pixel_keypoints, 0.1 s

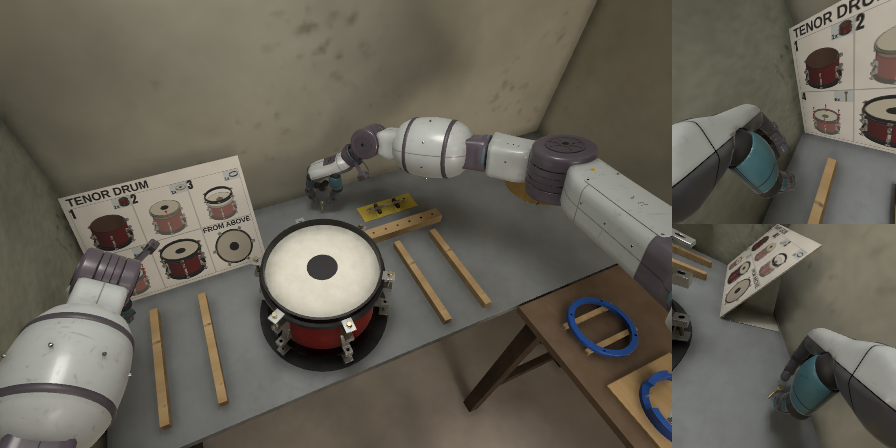R -42 -79 1155, -6 65 75, -98 -18 7, 11, tips 21 36 153, 23 81 155, 9 54 93. L -474 192 812, 0 66 75, 95 23 -21, 32, tips 22 -32 153, 30 -84 155, 6 -84 154. Base. Camera 877, 0 -66 -75

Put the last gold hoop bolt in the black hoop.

R487419505489463505482462505t500500500i499500500m500500500 L254586500290635501272627499t500500500i500499500m500500500 B500500500
